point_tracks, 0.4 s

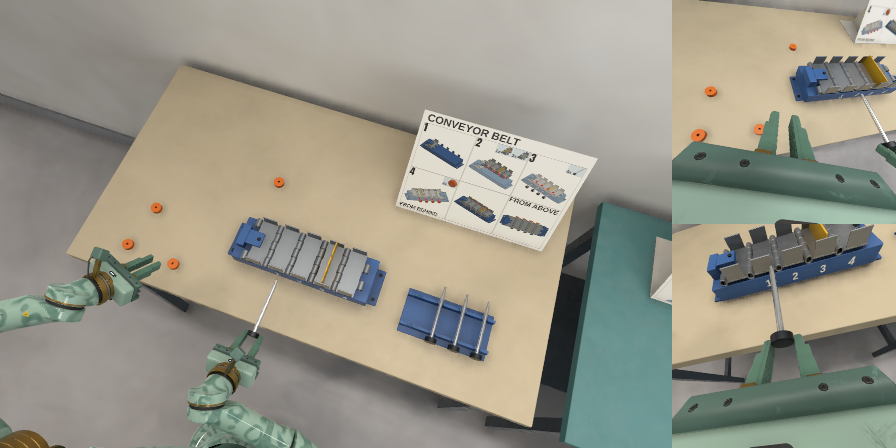R -204 278 1125, 28 -42 86, 93 33 -14, 29. L -433 92 1089, 50 -30 81, 76 60 -24, 15. Base. Camera 1219, 0 -38 -93
0: (227.0, 372.2, 1.021)
1: (241.6, 334.1, 1.128)
2: (259.9, 341.3, 1.121)
10: (104.4, 283.3, 0.991)
11: (155.6, 267.0, 1.084)
12: (145.5, 257.7, 1.093)
base: (0.000, 0.000, 0.000)

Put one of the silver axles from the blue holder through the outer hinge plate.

0: (210.7, 366.2, 1.049)
1: (227.8, 329.8, 1.155)
2: (242.1, 335.3, 1.150)
10: (104.4, 283.3, 0.991)
11: (155.5, 267.0, 1.084)
12: (145.5, 257.7, 1.093)
